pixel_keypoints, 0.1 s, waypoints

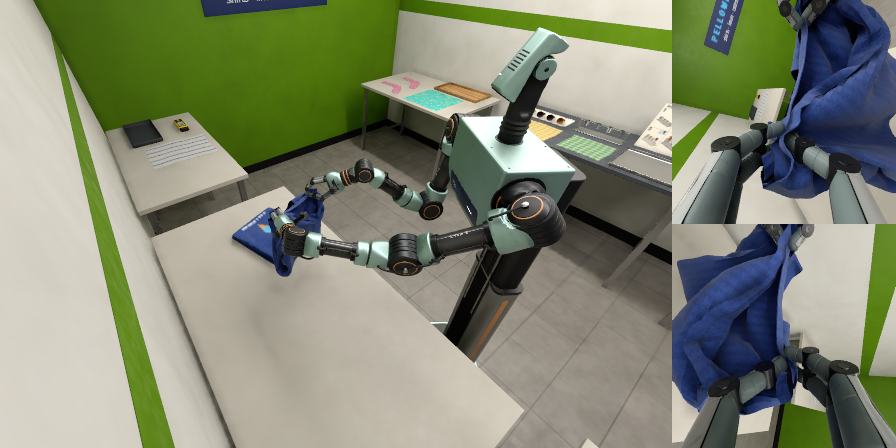R -105 -121 1207, -90 33 30, -43 -79 -44, 0, tips 0 -4 142, 12 8 146, -12 9 146. L -204 -24 1099, -37 -32 87, 44 76 47, 0, tips 0 8 144, 12 -7 145, -12 -8 146. Base. Camera 1895, 0 -75 -67

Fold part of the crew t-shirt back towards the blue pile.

R500449522t500506497i500493497m500491496 L451518526445504524442497524t500490495i500509496m500508496 B500500500
